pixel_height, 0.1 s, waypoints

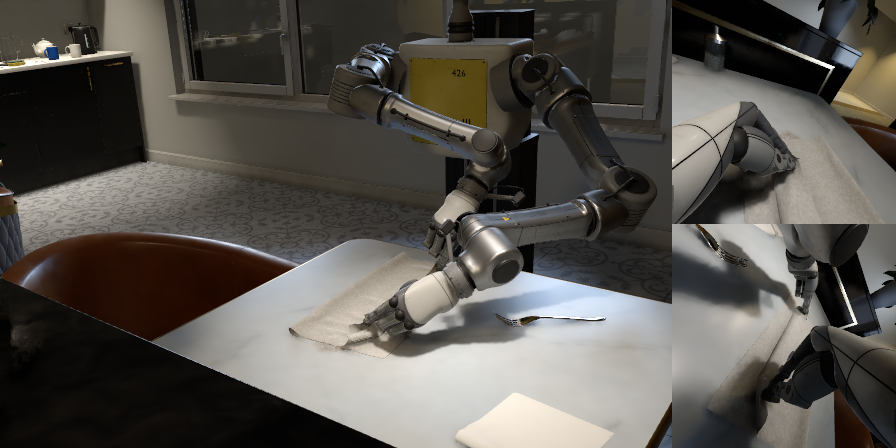R 178 553 1305, -31 93 21, -56 -1 -83, 0, tips 17 41 134, 21 54 135, 7 48 67, -11 47 60. L 31 555 1083, -68 57 45, 56 1 83, 0, tips 17 -43 136, 18 -58 136, 7 -48 68, -11 -47 60. Camera 588, -2 33 94, 100 6 0

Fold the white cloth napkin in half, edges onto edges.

R449263034501500502500t502518493i500483492m500500500r500500500 L383322032503500505500t503477491i504523490m500500500r500500500
